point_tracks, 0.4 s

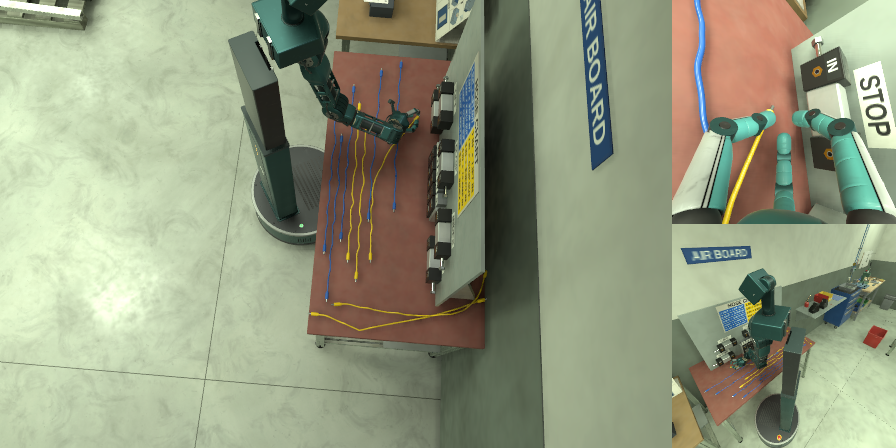R 343 -467 2330, 70 -33 63, 71 41 -57, 24, tips 0 -20 152, 17 10 152, -18 10 153. Base. Camera 2122, 3 -30 -95
0: (396.2, 121.9, 2.254)
1: (409.5, 114.6, 2.343)
2: (417.5, 117.5, 2.317)
3: (0.000, -0.020, 0.152)
4: (0.017, 0.010, 0.152)
5: (-0.018, 0.010, 0.153)
base: (0.000, 0.000, 0.000)

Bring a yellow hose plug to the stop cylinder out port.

0: (400.9, 126.1, 2.262)
1: (410.1, 116.0, 2.354)
2: (419.1, 117.7, 2.331)
3: (0.000, -0.021, 0.152)
4: (0.018, 0.010, 0.153)
